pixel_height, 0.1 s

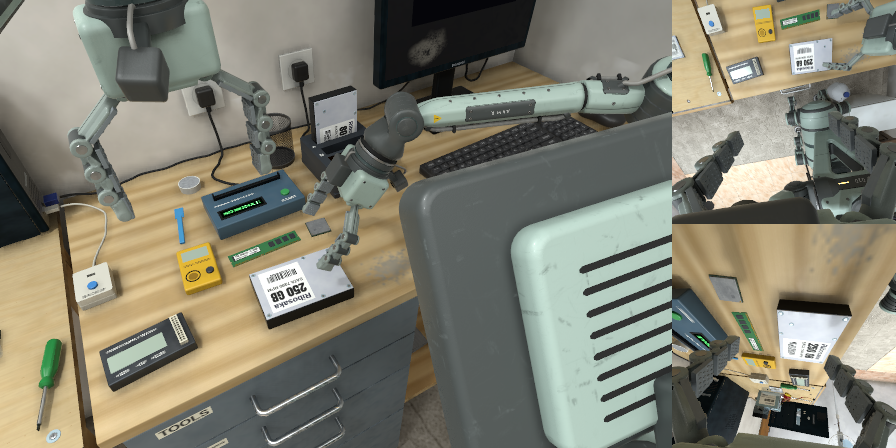R -54 504 511, -54 83 -9, 22 3 -97, 116. L -138 249 322, 0 100 0, 88 0 48, 116. Camera 579, -3 68 73, 100 4 0

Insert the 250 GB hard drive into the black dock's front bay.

R309254070496482502500 L197189330
